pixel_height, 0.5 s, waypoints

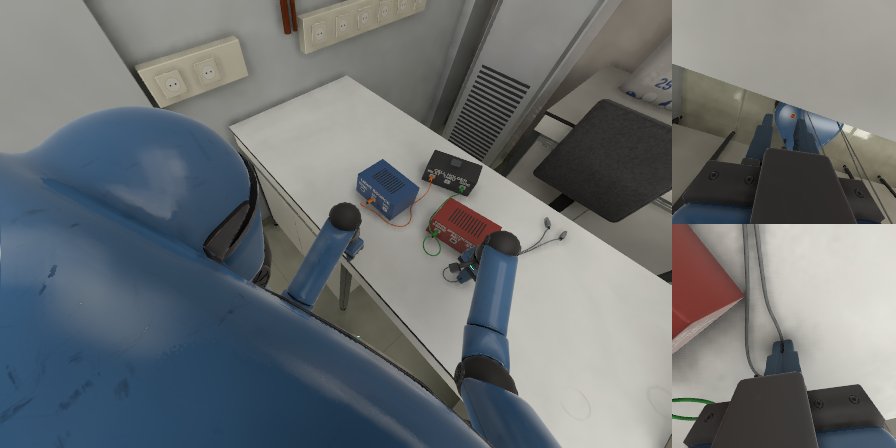R 408 781 290, 0 100 0, 41 0 -91, 3. L 30 727 350, 4 100 6, 74 2 -67, 31. Base. Head 42 58. Camera 794, 0 85 53, 100 0 0

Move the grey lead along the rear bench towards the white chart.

R471293026500488500497 L345252067500499500500 B500500500 E496499
